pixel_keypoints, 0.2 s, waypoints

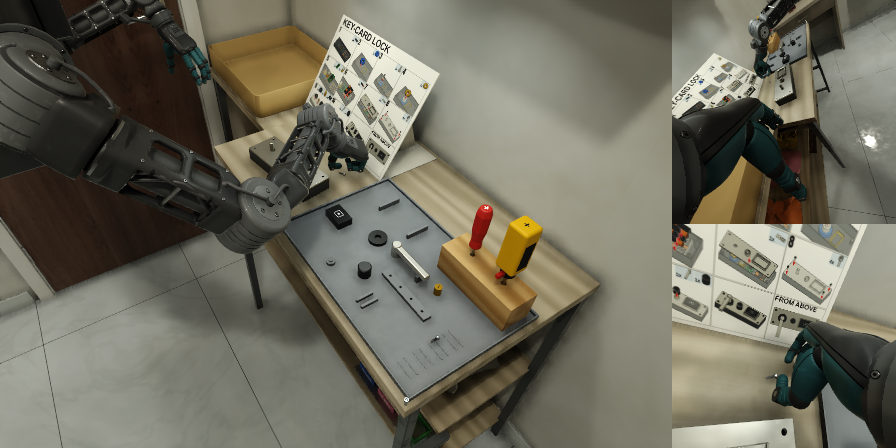R 25 -145 1207, -16 54 83, 95 -15 28, 11, tips 17 28 107, 18 66 108, 6 43 74, -10 40 66. L -427 -423 1312, 0 70 71, -84 -39 39, 96, tips 15 12 123, 21 -106 124, 4 -106 125, -13 -107 122. Base. Camera 783, -1 -71 -71

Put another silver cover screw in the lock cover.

R520372498505418499513415499t500500500i500500500m500500500r500500500 L339214500 B500500500
